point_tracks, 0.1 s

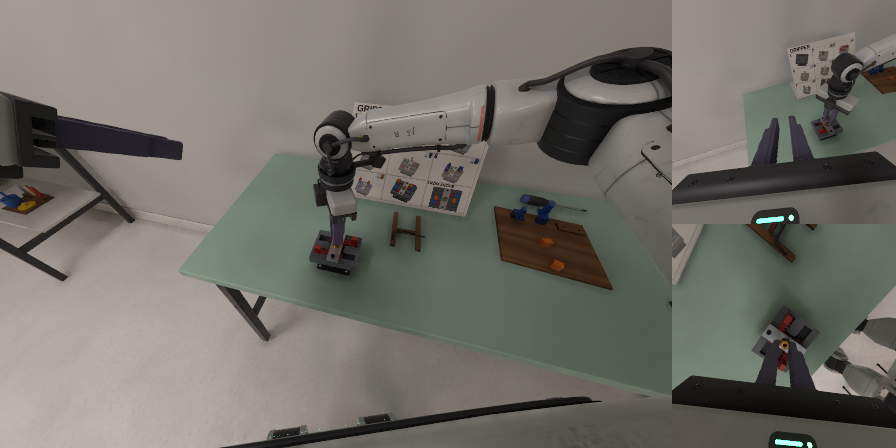R 2 30 555, 0 67 74, 23 72 -66, 17. L -233 -104 303, 35 -15 92, 90 32 -29, 19. Base. Head -7 48. Camera 530, 0 -67 -74
0: (335.8, 198.8, 0.466)
1: (334.0, 229.8, 0.567)
2: (337.5, 241.0, 0.542)
10: (14.4, 122.6, 0.192)
11: (172.6, 149.4, 0.298)
12: (153.2, 143.1, 0.309)
base: (0.000, 0.000, 0.000)
head: (-0.114, 0.831)

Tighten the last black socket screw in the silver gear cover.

0: (333.8, 203.3, 0.456)
1: (331.2, 234.7, 0.556)
2: (337.0, 245.7, 0.533)
10: (14.5, 122.6, 0.192)
11: (172.7, 149.3, 0.298)
12: (153.2, 143.1, 0.309)
head: (-0.113, 0.831)
